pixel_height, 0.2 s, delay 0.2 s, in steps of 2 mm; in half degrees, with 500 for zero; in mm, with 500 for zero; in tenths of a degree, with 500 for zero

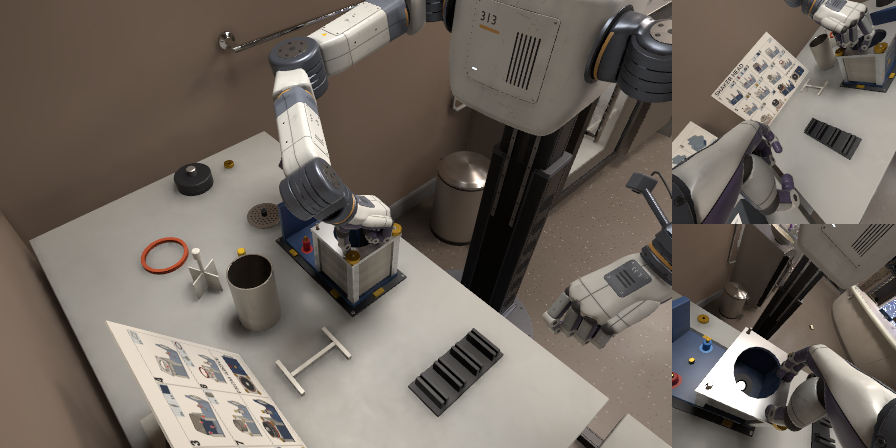R 26 648 588, 0 100 0, 82 0 57, 42, tips 18 16 125, 24 72 125, 7 73 126, -10 40 66, -22 40 59. L 313 580 359, 0 100 0, 97 0 25, 20, tips 17 -23 106, 17 -72 108, 6 -44 74, -10 -40 66, -22 -39 59. Base. Camera 1678, -2 71 70, 100 3 0

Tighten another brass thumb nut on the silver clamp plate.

R374252516500500500489t495511499i500500500m500500500r500500500l500500500 L578327549500500500499t500500501i500500500m500501500r500500500l500500500 B500500500
